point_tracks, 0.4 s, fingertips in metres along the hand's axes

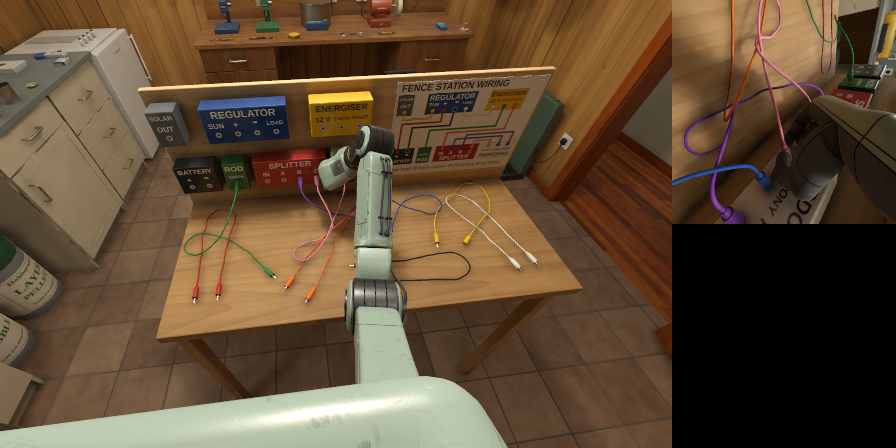R 23 -134 902, 19 -9 98, -91 34 21, 0, tips 23 42 127, 25 67 130, 8 54 76, -13 52 68. Base. Head 83 48. Camera 683, 0 -67 -74
0: (335.0, 175.8, 0.784)
1: (345.7, 177.1, 0.900)
2: (339.6, 179.6, 0.904)
3 thumb: (0.023, 0.042, 0.127)
4 index: (0.025, 0.067, 0.130)
5 middle: (0.008, 0.054, 0.076)
6 ring: (-0.013, 0.052, 0.068)
base: (0.000, 0.000, 0.000)
head: (1.452, 0.839)

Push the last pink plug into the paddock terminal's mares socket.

0: (334.6, 173.4, 0.789)
1: (345.3, 174.8, 0.904)
2: (339.2, 177.3, 0.909)
3 thumb: (0.025, 0.056, 0.121)
4 index: (0.028, 0.054, 0.122)
